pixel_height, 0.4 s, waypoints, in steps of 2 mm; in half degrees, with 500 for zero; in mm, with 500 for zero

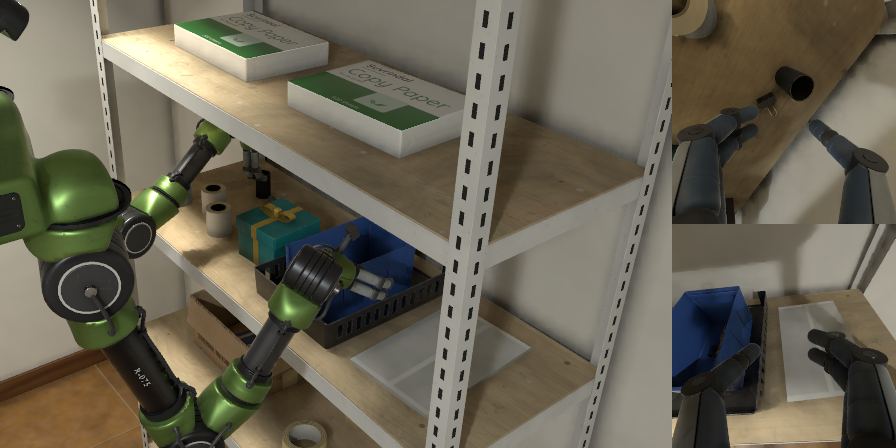R 88 802 1224, 66 53 53, 63 0 -78, 52, tips 0 -35 146, 12 34 147, -12 34 147. L -154 873 1838, 22 92 32, 32 -38 87, 55, tips 0 37 146, 12 -35 146, -12 -36 147. Camera 1933, 1 49 87, 100 -3 0

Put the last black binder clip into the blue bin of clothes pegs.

R370278565t500500500i500500500m500500500 L266166528498499503498t500498500i500501500m500502500
